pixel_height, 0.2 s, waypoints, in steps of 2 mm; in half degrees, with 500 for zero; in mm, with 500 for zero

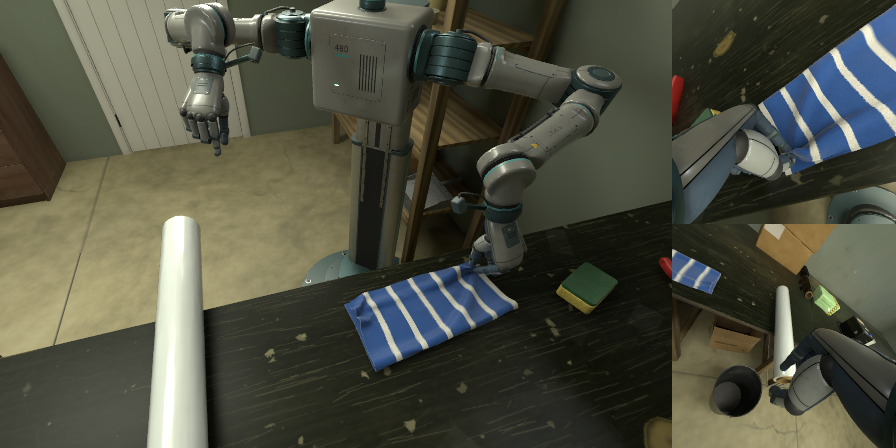R -238 393 666, 1 100 0, -12 0 -99, 11, tips 15 26 122, 15 68 123, 6 36 87, -8 31 78, -18 32 70. L 287 572 487, -19 93 33, -47 -38 80, 0, tips 15 -40 123, 17 -53 120, 7 -33 71, -8 -29 64, -17 -31 56. Camera 1410, 0 68 73, 100 0 0

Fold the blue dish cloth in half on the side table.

R220144508500500500499t500500500i500500500m500500500r500500499l500500500 L476267419493499497500t502478489i504518492m500500499r500500499l500500501
